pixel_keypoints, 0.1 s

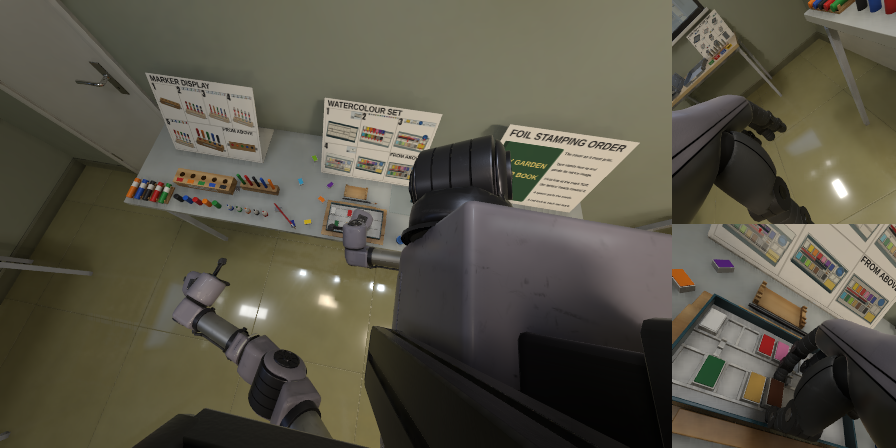R 75 8 906, -4 36 93, 38 -86 35, 16, tips 14 24 124, 22 66 125, 5 45 63, -12 42 56, -28 40 51. L -449 204 805, 0 31 95, 98 18 -6, 96, tips 15 12 123, 26 -105 124, 5 -106 125, -16 -106 122, -40 -102 103. Base. Camera 888, 0 -31 -95

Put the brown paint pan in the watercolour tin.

R521483501516509498520494503t501498500i500503500m500500500r500500500l500500500 L355579500 B500500500
